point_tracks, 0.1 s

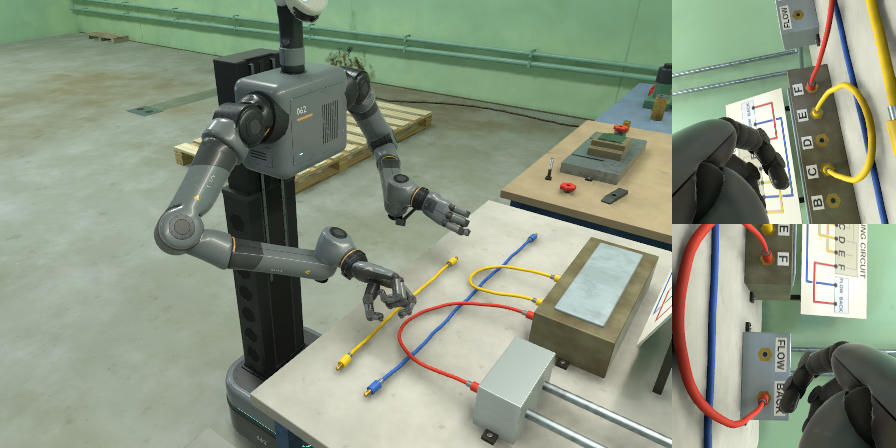R 117 201 1117, 10 87 -47, 95 -23 -22, 17, tips 17 23 108, 26 69 109, 6 44 75, -13 40 67. L 357 9 1413, 92 36 13, -6 -22 97, 16, tips 18 -23 108, 26 -69 109, 6 -43 75, -13 -40 66. Base. Camera 795, -2 -88 -48
0: (382.2, 266.1, 1.174)
1: (382.0, 319.3, 1.121)
2: (398.8, 316.1, 1.113)
3: (0.017, 0.023, 0.108)
4: (0.026, 0.069, 0.109)
5: (0.006, 0.044, 0.075)
6: (-0.013, 0.040, 0.067)
10: (427.8, 210.1, 1.397)
11: (466.0, 225.0, 1.431)
12: (470.0, 228.0, 1.395)
13: (0.018, -0.023, 0.108)
14: (0.026, -0.069, 0.109)
15: (0.006, -0.043, 0.075)
16: (-0.013, -0.040, 0.066)
base: (0.000, 0.000, 0.000)

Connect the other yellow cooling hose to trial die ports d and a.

0: (378.3, 271.8, 1.163)
1: (370.1, 325.4, 1.114)
2: (387.3, 324.3, 1.103)
10: (425.3, 216.5, 1.376)
11: (460.1, 230.4, 1.428)
12: (466.0, 234.1, 1.394)
13: (0.017, -0.023, 0.108)
16: (-0.013, -0.041, 0.066)
